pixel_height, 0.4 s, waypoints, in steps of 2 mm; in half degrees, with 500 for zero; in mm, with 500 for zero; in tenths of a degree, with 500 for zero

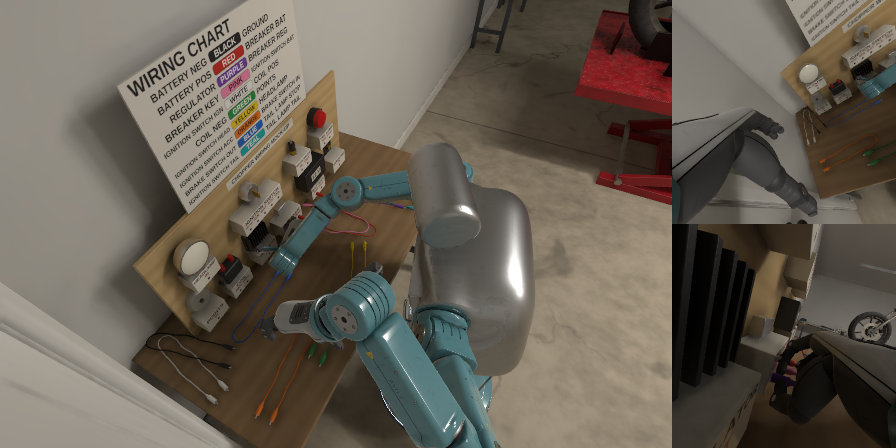R -225 1072 832, -23 79 57, 50 -41 77, 1, tips 18 34 107, 25 55 110, 6 45 62. L -95 644 267, 0 100 0, 97 0 -25, 96, tips 15 12 123, 21 -106 124, 4 -106 125. Base. Camera 1927, -5 78 62, 100 6 0

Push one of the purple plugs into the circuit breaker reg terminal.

R291230427500500500499t500507496i495493494m500500500 L304336641
